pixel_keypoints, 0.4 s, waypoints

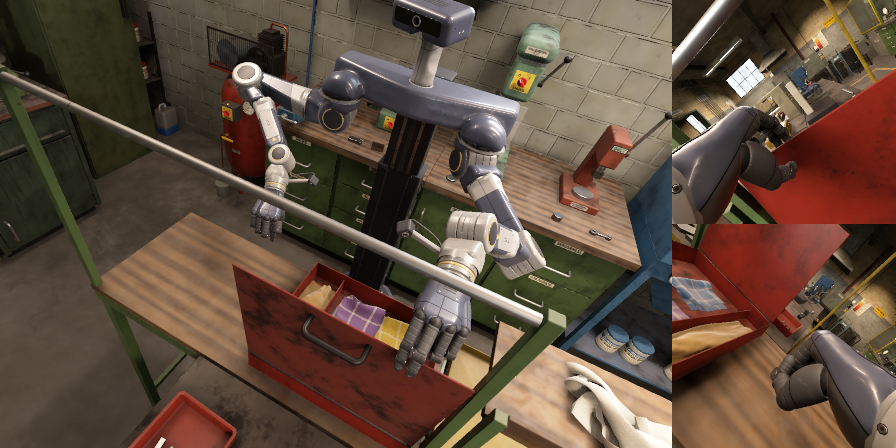R -184 45 1007, -18 91 36, -6 36 -93, 0, tips 31 54 83, 19 36 119, 6 44 75, -10 41 66, -22 39 60. L 105 198 527, -38 92 14, 28 -3 96, 23, tips 15 -28 124, 23 -66 125, 6 -66 125, -10 -40 66, -21 -39 60. Base. Camera 873, 15 -73 -66

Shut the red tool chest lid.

R439463501435520501433525501t493493499i498508504m500500501r500500500l500500500 L604591501571692504568710496t500501500i500500500m500499500r500499500l500500499 B500499500
